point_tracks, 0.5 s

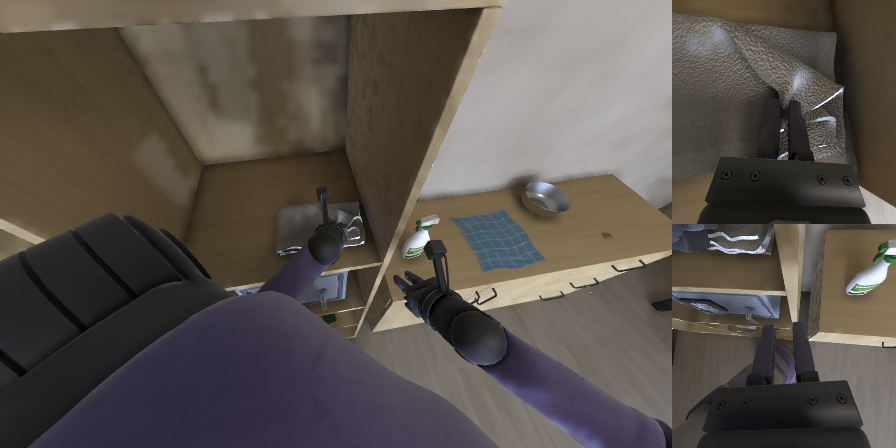R 142 114 465, -25 -20 95, 94 -28 19, 17. L 3 6 595, 14 -22 96, 99 -2 -15, 7. Head 35 55. Camera 1748, 0 -57 -82
0: (444.6, 310.7, 0.352)
1: (395.4, 280.7, 0.462)
2: (410.9, 274.9, 0.469)
10: (328.3, 238.4, 0.479)
11: (341.1, 225.2, 0.593)
12: (330.9, 225.4, 0.597)
head: (0.609, 0.960)

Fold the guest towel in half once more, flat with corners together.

0: (444.6, 310.7, 0.352)
1: (395.4, 280.7, 0.462)
2: (410.9, 275.0, 0.469)
10: (329.0, 234.2, 0.472)
11: (341.7, 221.5, 0.586)
12: (331.7, 221.6, 0.589)
